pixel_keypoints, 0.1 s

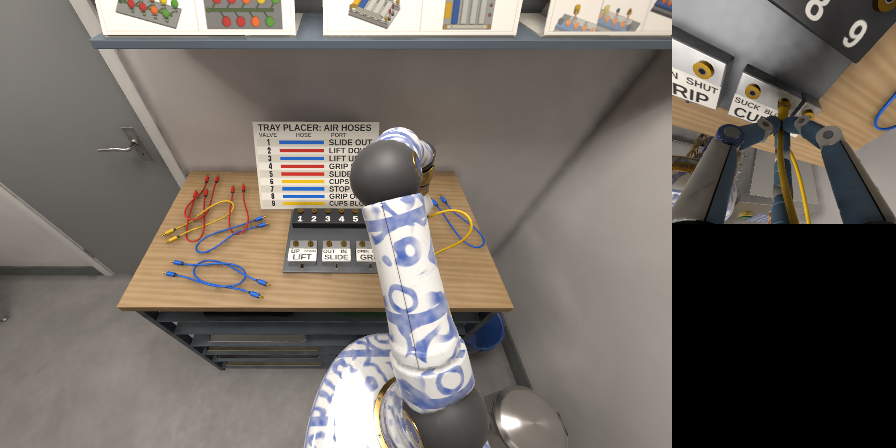R 231 29 807, 12 77 63, 99 -7 -10, 4, tips 0 -13 148, 8 2 147, -8 3 147. Base. Head 0 50. Camera 733, 0 -64 -77

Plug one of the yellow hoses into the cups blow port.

R578465503573514502578513503t500506498i495495497m506493496 B500500500
